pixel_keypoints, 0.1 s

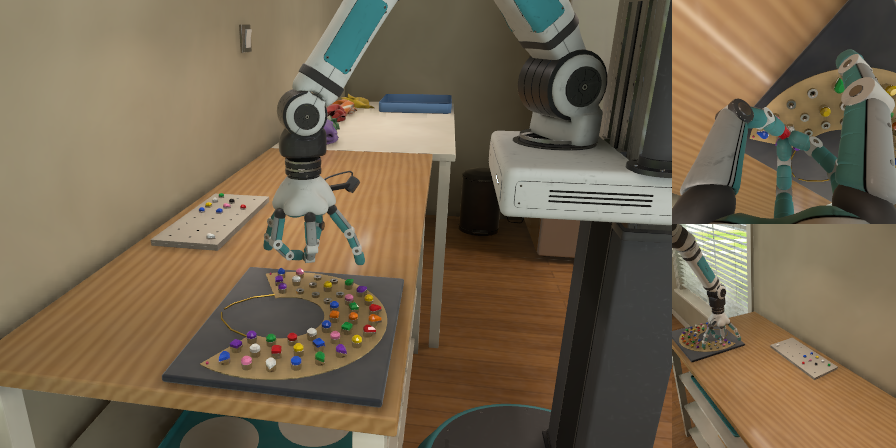R -53 59 975, 1 94 35, -37 33 -87, 11, tips 0 -13 132, 89 -29 145, 8 11 132, -8 11 132, -89 -29 145. Base. Camera 444, -1 -94 -34

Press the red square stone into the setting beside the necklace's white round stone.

R472463478477560474471566483t500508494i500500500m495493494r505493494l500500500 B500500500
